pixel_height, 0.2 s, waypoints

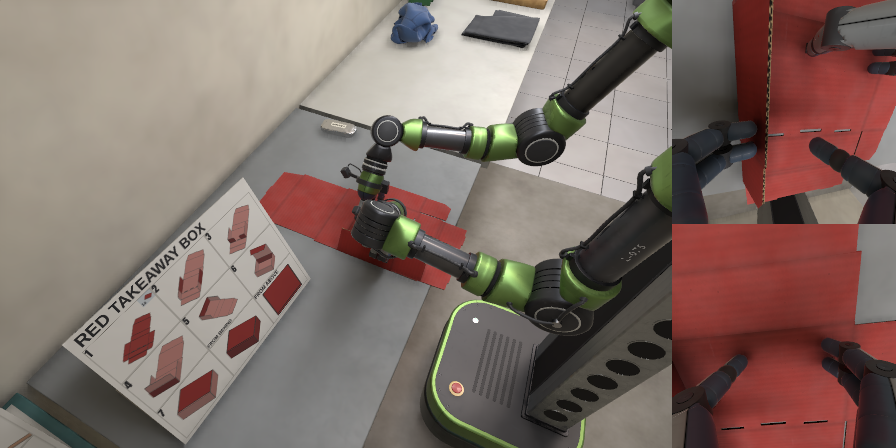R 84 828 738, 0 100 1, 45 -1 89, 81, tips 0 -49 146, 12 48 147, -12 49 146. L 129 798 619, 11 97 23, 44 -26 86, 50, tips 0 33 129, 12 -34 131, -12 -34 131. Base. Camera 847, 0 76 65, 100 0 0

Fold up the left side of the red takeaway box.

R368216007500500499502t500496500i500503500m500492500 L391237038500500500496t500500500i500503499m500503499 B500500500
